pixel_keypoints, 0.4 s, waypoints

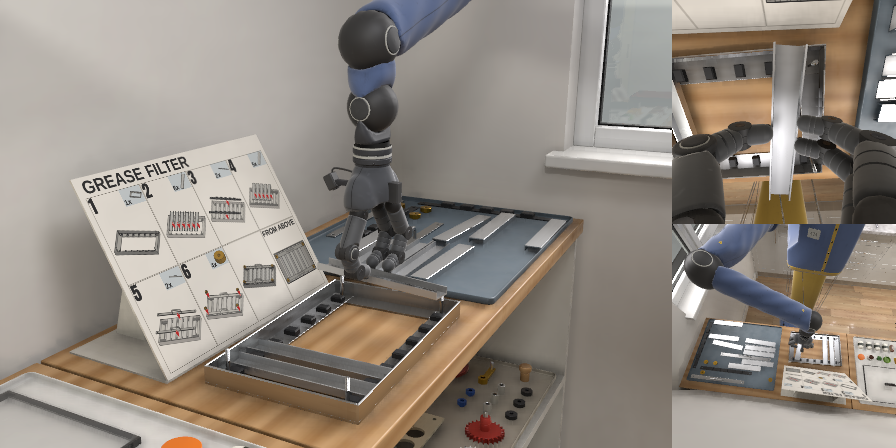R 57 77 1206, 1 96 28, 59 -23 77, 26, tips 0 -24 159, 15 24 160, -15 24 160. Base. Camera 488, -1 -96 -28

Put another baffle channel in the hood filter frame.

R504486434499606439508597432t500511494i500491496m500491496 B500500500
